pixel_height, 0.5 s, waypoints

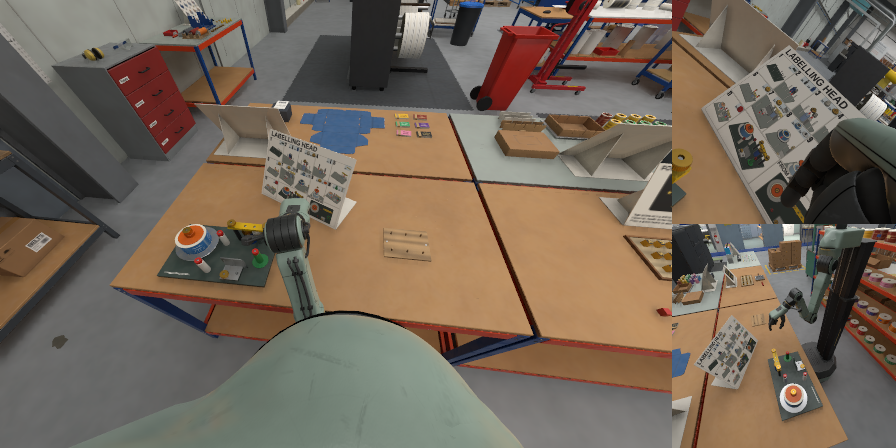R -130 567 430, -2 98 21, -4 -21 98, 34, tips 19 19 149, 19 93 150, 8 52 89, -14 48 80. Base. Head 7 52. Camera 769, 0 79 62, 100 0 0

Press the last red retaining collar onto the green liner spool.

R296226204500500499500t500500500i500500500m500500500r500500499 B500500500
